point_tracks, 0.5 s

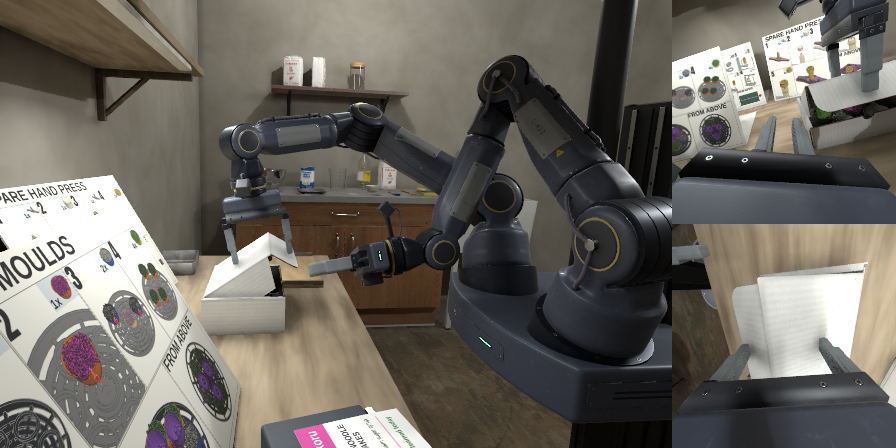R -150 58 893, 15 97 20, -97 18 -14, 100. L -36 80 773, -98 16 -11, -8 18 98, 22. Base. Camera 346, 3 -98 -17
0: (249.9, 193.8, 0.870)
1: (290.2, 245.9, 0.902)
2: (231.8, 257.3, 0.885)
10: (380.6, 257.1, 0.787)
11: (314.3, 269.5, 0.794)
12: (315.3, 267.6, 0.752)
base: (0.000, 0.000, 0.000)

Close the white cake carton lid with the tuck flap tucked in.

0: (253.4, 195.8, 0.872)
1: (288.1, 250.5, 0.903)
2: (232.6, 257.6, 0.886)
10: (380.6, 257.2, 0.787)
11: (314.3, 269.5, 0.794)
12: (315.2, 267.6, 0.752)
